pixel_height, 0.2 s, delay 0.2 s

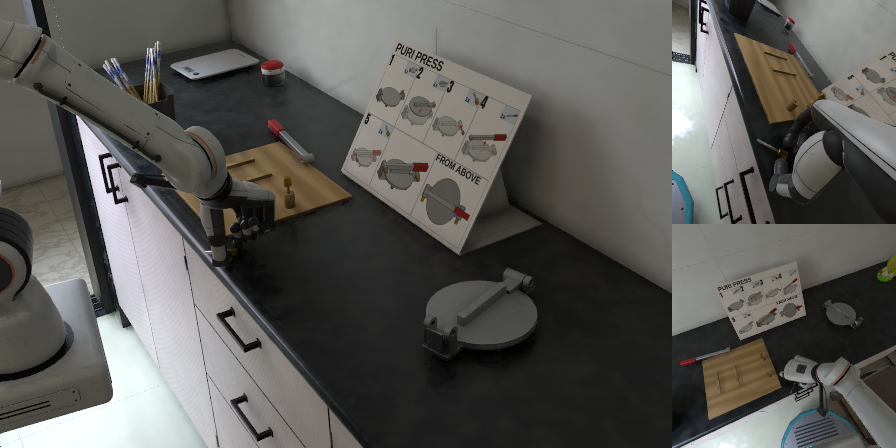R -234 795 1321, 0 100 0, 31 0 95, 13, tips 25 42 155, 25 91 157, 9 61 106, -14 57 94, -31 56 85. Base. Camera 798, -3 49 87, 100 6 0

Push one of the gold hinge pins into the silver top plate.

R234256002500500500499t500500500m499500500r500500500l501500499 B500500500
